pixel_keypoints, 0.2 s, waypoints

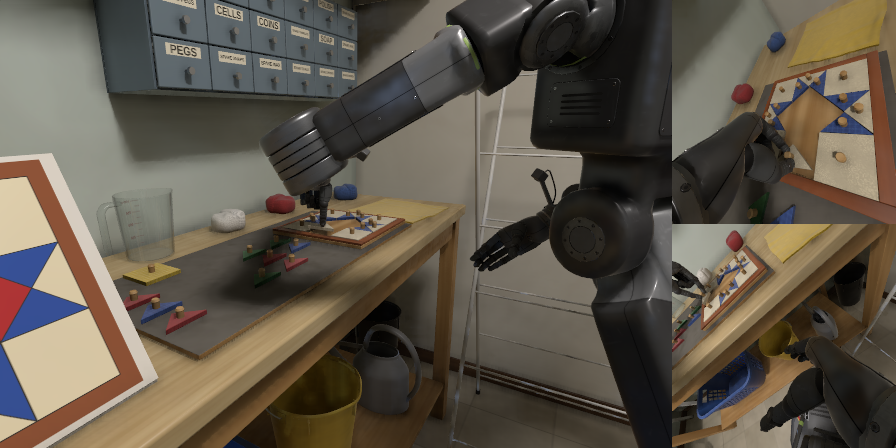R 358 73 913, -71 58 -40, -36 20 91, 96, tips 15 -12 123, 21 106 124, 4 106 125, -13 107 122, -28 104 102. L -33 -11 994, 1 97 26, 10 26 -96, 1, tips 15 -35 124, 16 -57 125, 7 -44 69, -10 -41 61, -22 -40 55. Base. Camera 305, -1 -97 -26

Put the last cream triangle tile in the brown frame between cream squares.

R682501500 L485420503486493507484490500t501495499i501505499m500500500r500500500l500500500 B500500500
